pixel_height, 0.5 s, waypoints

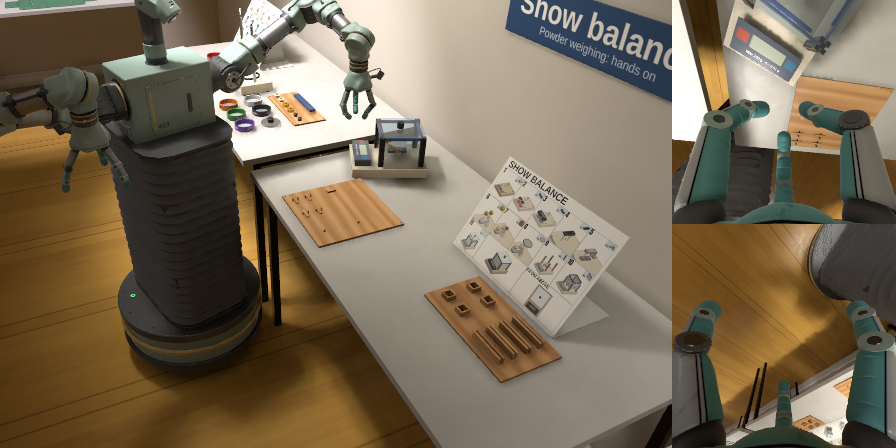R -579 756 1262, 0 100 0, 77 0 64, 142, tips 0 -82 147, 71 41 147, -71 41 147. L 85 804 1781, 0 100 0, 89 0 -45, 40, tips 0 28 146, 24 -14 147, -24 -14 146. Base. Camera 1029, 1 58 82, 100 -2 0

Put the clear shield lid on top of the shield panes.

R098176273500500500500 L356113223500500498499t500499500i500500500m500501500 B500500500
